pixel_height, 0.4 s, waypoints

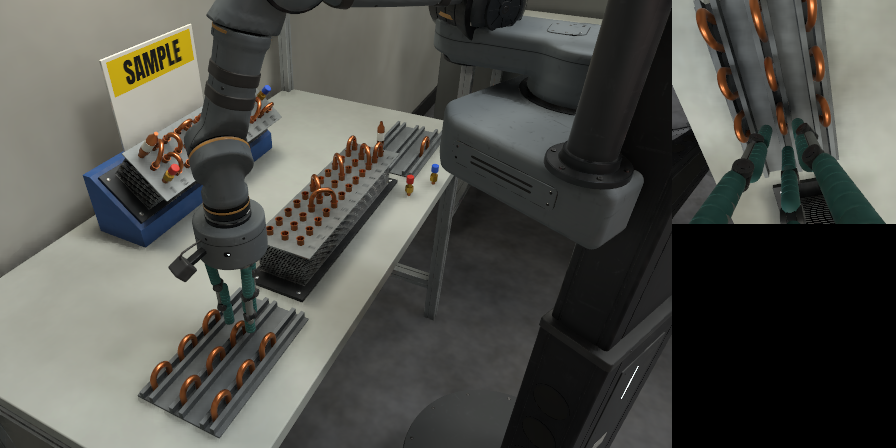R -149 629 602, 0 100 0, -100 0 -6, 31. Base. Camera 678, 0 60 80, 100 0 0

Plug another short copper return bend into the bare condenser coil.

R243316045500501500469 B499500500
